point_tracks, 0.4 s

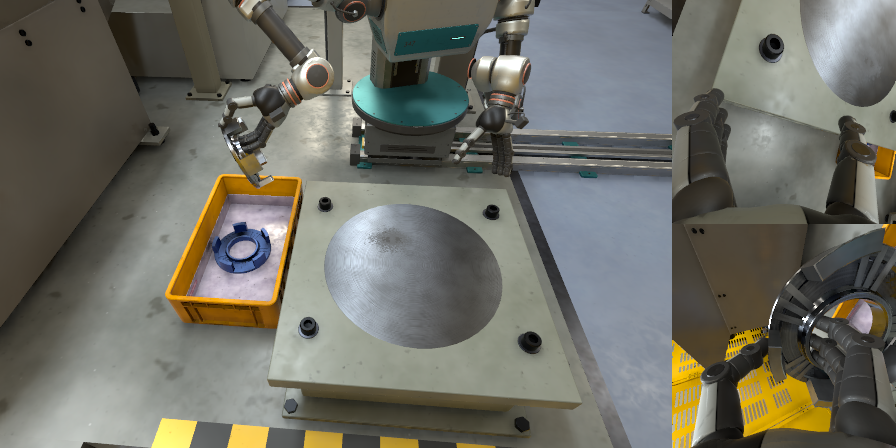R -243 -216 846, -86 49 12, 40 51 76, 39, tips 0 -23 143, 23 41 148, 0 33 148, -23 41 148. L 382 -158 965, -24 94 24, -92 -14 -36, 126, tips 0 76 145, 23 -74 147, 0 -74 147, -23 -74 147. Base. Camera 931, -1 -68 -74
0: (273.7, 102.3, 0.832)
1: (222.1, 120.7, 0.823)
2: (237.8, 138.7, 0.868)
3: (0.000, -0.023, 0.143)
4: (0.023, 0.041, 0.148)
5: (0.000, 0.033, 0.148)
6: (-0.023, 0.041, 0.148)
10: (494.9, 117.5, 0.937)
11: (457.3, 157.5, 0.939)
12: (500.3, 168.7, 0.991)
13: (0.000, 0.076, 0.145)
14: (0.023, -0.074, 0.147)
15: (0.000, -0.074, 0.147)
16: (-0.023, -0.074, 0.147)
base: (0.000, 0.000, 0.000)

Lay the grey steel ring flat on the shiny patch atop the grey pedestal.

0: (274.2, 99.5, 0.827)
1: (224.7, 120.7, 0.825)
2: (236.6, 134.3, 0.858)
3: (0.000, -0.002, 0.134)
4: (0.023, 0.018, 0.144)
5: (0.000, 0.010, 0.142)
6: (-0.023, 0.019, 0.144)
10: (495.3, 117.3, 0.937)
11: (457.6, 157.2, 0.938)
12: (500.5, 168.5, 0.991)
base: (0.009, 0.027, 0.137)
